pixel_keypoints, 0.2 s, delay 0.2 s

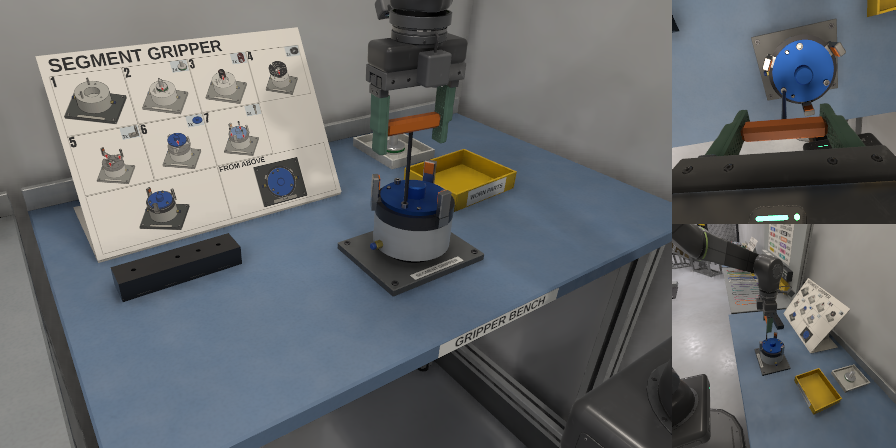R 94 -109 691, -1 86 51, 89 -22 39, 79. Base. Camera 459, 1 -86 -51

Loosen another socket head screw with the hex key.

R581223499540361550608378450 B500500500
